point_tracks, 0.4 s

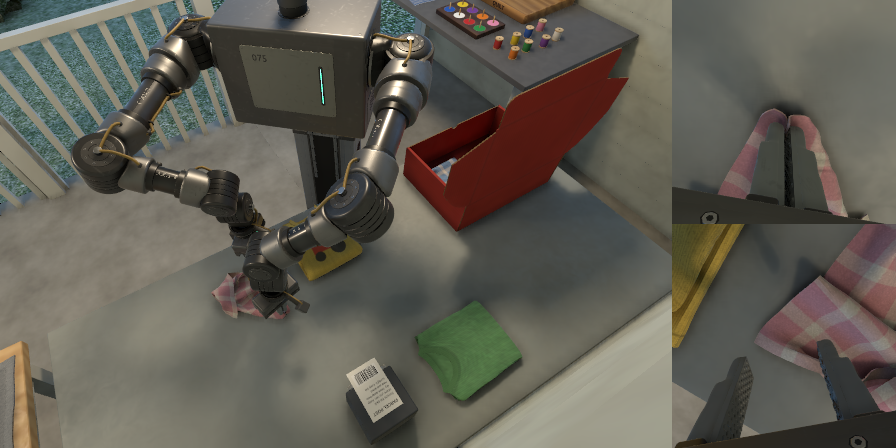R -212 82 1087, 13 58 81, -19 81 -55, 50. L -146 226 1043, 1 54 84, -71 59 -37, 3. Base. Camera 1777, -5 -57 -82
0: (245.0, 228.0, 0.990)
1: (262.3, 241.9, 1.106)
2: (254.8, 263.4, 1.068)
10: (273.8, 289.9, 0.942)
11: (276.8, 310.7, 1.038)
12: (283.4, 305.0, 1.047)
base: (0.000, 0.000, 0.000)

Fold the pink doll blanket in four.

0: (247.3, 229.9, 0.988)
1: (261.2, 242.8, 1.107)
2: (260.1, 264.5, 1.067)
10: (276.4, 290.7, 0.926)
11: (279.6, 311.4, 1.023)
12: (285.4, 306.2, 1.031)
